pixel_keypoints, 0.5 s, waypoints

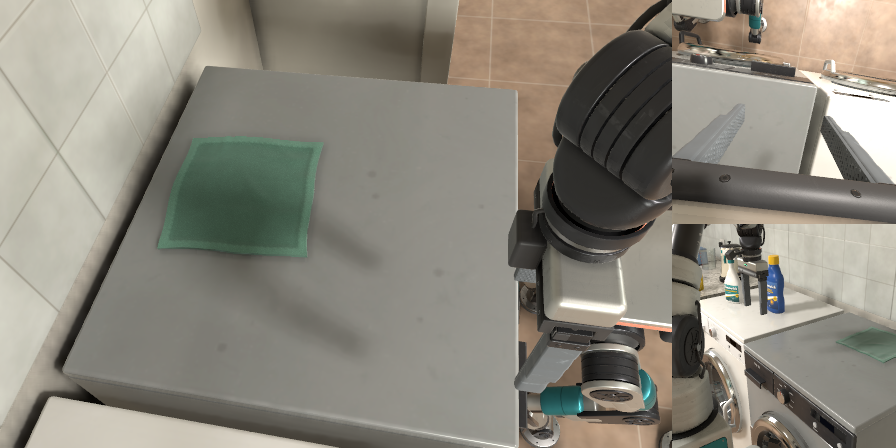R 185 95 528, 5 57 82, -18 82 -55, 103. Camera 1516, -6 -57 -82

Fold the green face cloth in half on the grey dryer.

R589457639576507594569614638
